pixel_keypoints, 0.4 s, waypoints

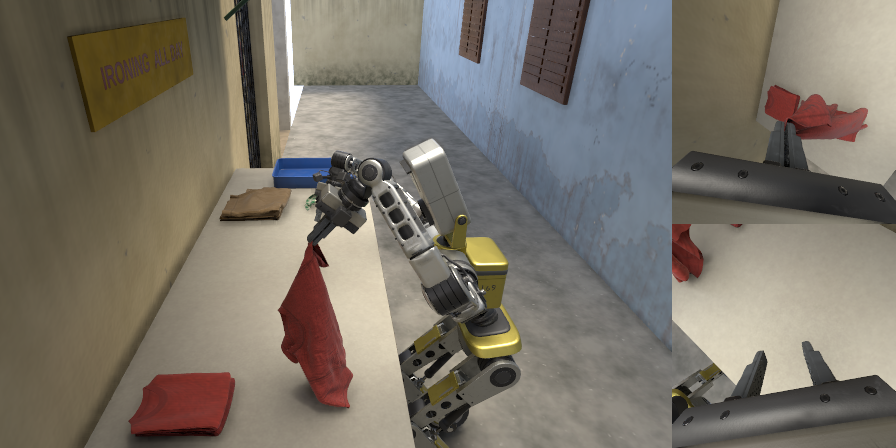R -38 -11 1537, -28 96 6, -80 -27 54, 50. L -50 32 1048, -64 68 36, 77 55 32, 3. Base. Camera 923, -1 -89 -45

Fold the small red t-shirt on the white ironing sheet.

R503438520498489506482481506 L515417502475463500468448496 B500500500
